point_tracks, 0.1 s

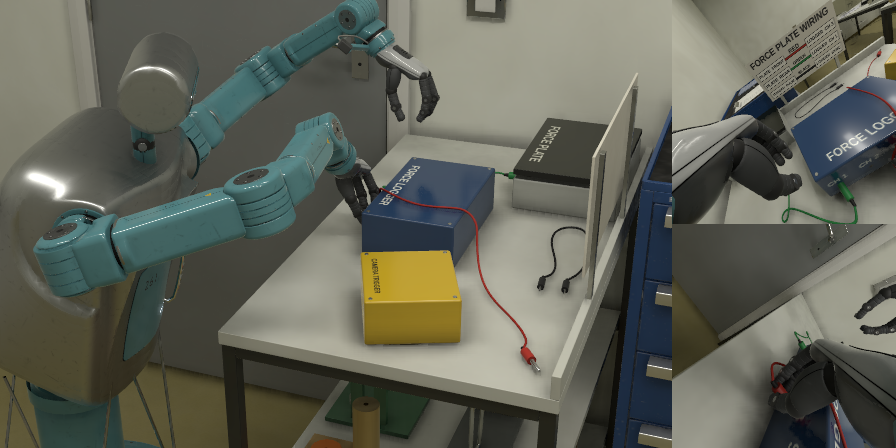R 54 -17 2097, 29 91 31, 37 -40 84, 12, tips 15 34 124, 21 60 126, 4 63 125. L 146 -213 2181, 6 96 29, -95 -4 32, 24, tips 15 -27 124, 21 -66 125, 4 -66 125. Base. Camera 929, -2 -90 -43
0: (345.6, 154.6, 2.060)
1: (361.0, 217.3, 2.084)
2: (367.1, 210.4, 2.111)
3: (0.015, 0.034, 0.124)
4: (0.021, 0.060, 0.126)
5: (0.004, 0.063, 0.125)
10: (407.5, 52.0, 2.147)
11: (399.1, 113.5, 2.189)
12: (420.9, 113.6, 2.174)
13: (0.015, -0.027, 0.124)
14: (0.021, -0.066, 0.125)
15: (0.004, -0.066, 0.125)
base: (0.000, 0.000, 0.000)

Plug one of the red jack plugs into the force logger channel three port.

0: (345.7, 154.7, 2.060)
1: (362.2, 216.1, 2.089)
2: (366.0, 211.9, 2.105)
3: (0.016, 0.050, 0.118)
4: (0.020, 0.048, 0.121)
5: (0.004, 0.056, 0.123)
10: (407.6, 52.1, 2.147)
11: (399.1, 113.6, 2.189)
12: (421.1, 113.7, 2.174)
14: (0.021, -0.067, 0.125)
15: (0.004, -0.067, 0.125)
